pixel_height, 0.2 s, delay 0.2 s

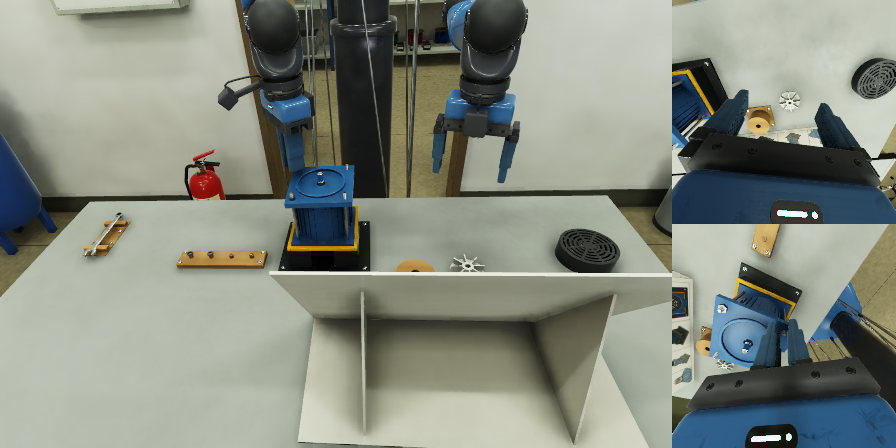R -98 351 620, 0 100 0, -50 0 86, 15. L 202 356 573, 0 100 0, 92 0 -38, 94. Camera 525, -4 63 78, 100 6 0

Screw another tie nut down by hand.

R293164166500491500500
